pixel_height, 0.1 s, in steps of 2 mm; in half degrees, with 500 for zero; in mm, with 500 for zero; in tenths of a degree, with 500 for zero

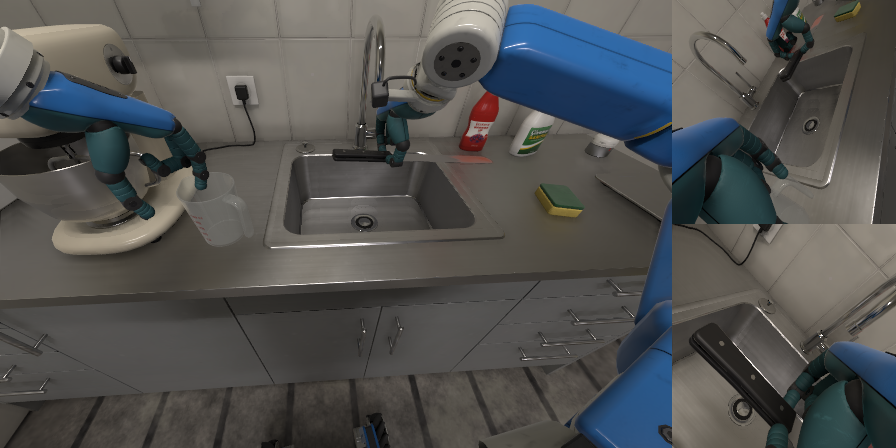R 95 224 414, 0 100 0, -20 0 98, 8, tips 17 30 107, 18 62 109, 6 45 63. L -200 178 247, 0 100 0, -57 0 -82, 35, tips 15 -12 124, 15 -81 125, 7 -44 74. Base. Camera 1300, 0 68 73, 100 0 0

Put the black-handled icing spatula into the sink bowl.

R386160538500500500492t501515491i504482489 L172193561500500500501t500500500i500499500m500500499 B532508448
